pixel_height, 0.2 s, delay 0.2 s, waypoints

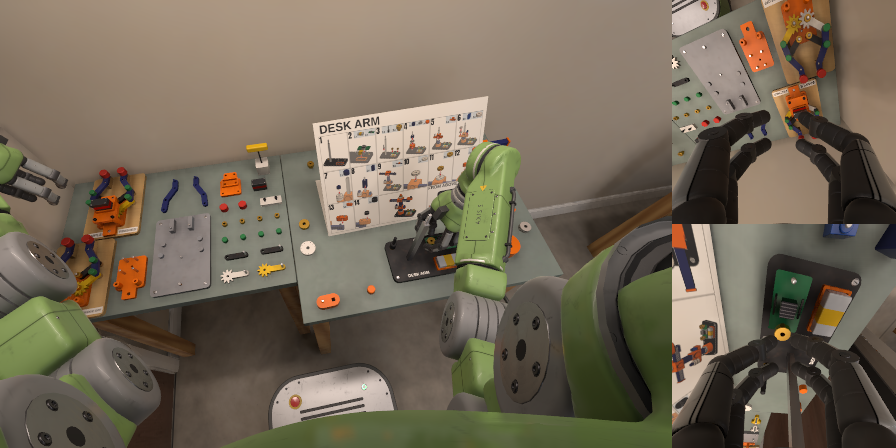R 232 718 365, -24 97 -11, 40 0 -91, 13, tips 18 -14 147, 18 15 147, -18 16 147, -18 -15 147. L -579 532 376, 3 99 16, -99 0 16, 30, tips 18 23 147, 18 -23 146, -18 -22 146, -18 23 147. Base. Camera 786, 0 87 49, 100 0 0

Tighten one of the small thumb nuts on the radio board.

R432240067500430500487t500508497i500489497m500489497r500510497 L043190254500500500501t500500500i500499500m500500500r500500500 B500500500
